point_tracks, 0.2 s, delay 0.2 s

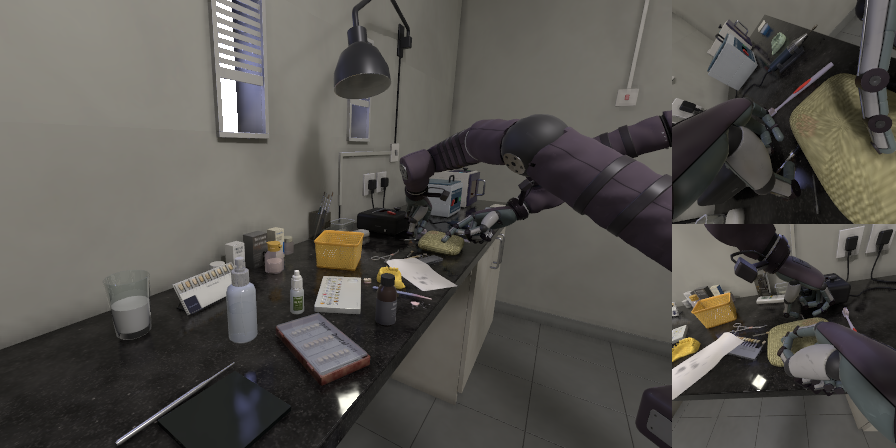R 364 64 890, -53 80 -27, -65 -17 74, 0, tips 35 89 106, 30 118 140, 5 31 67, -9 30 61, -21 30 56. L 248 40 1040, -16 93 32, -54 19 -82, 19, tips 15 -18 122, 15 -68 123, 6 -35 80, -9 -32 70, -22 -32 62. Camera 1055, 2 -97 -23
0: (489.5, 211.2, 0.922)
1: (474.9, 247.7, 0.882)
2: (467.8, 246.0, 0.897)
3: (0.035, 0.089, 0.106)
4: (0.030, 0.118, 0.140)
5: (0.005, 0.031, 0.067)
6: (-0.009, 0.030, 0.061)
7: (-0.021, 0.030, 0.056)
10: (424.0, 199.0, 1.002)
11: (412.2, 237.2, 1.024)
12: (416.6, 234.5, 1.056)
13: (0.015, -0.018, 0.122)
14: (0.015, -0.068, 0.123)
15: (0.006, -0.035, 0.080)
16: (-0.009, -0.032, 0.070)
17: (-0.022, -0.032, 0.062)

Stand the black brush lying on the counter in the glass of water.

0: (489.2, 212.0, 0.923)
1: (474.7, 248.6, 0.883)
2: (467.6, 246.9, 0.898)
4: (0.028, 0.117, 0.141)
5: (0.005, 0.031, 0.068)
10: (423.4, 205.3, 1.006)
11: (412.2, 242.8, 1.033)
12: (415.6, 240.5, 1.057)
13: (0.016, -0.022, 0.122)
14: (0.016, -0.061, 0.123)
15: (0.006, -0.036, 0.080)
16: (-0.009, -0.032, 0.071)
17: (-0.022, -0.032, 0.063)
